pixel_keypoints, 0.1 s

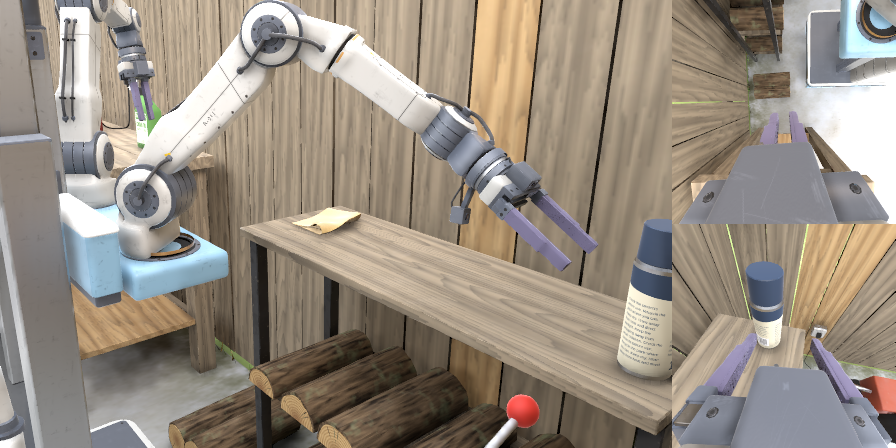R 315 36 794, 61 70 -38, -68 21 -70, 80. L -498 -284 1574, 19 98 9, -72 20 -66, 15. Camera 421, 1 -95 -30

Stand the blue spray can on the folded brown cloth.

R690452509 L301269500
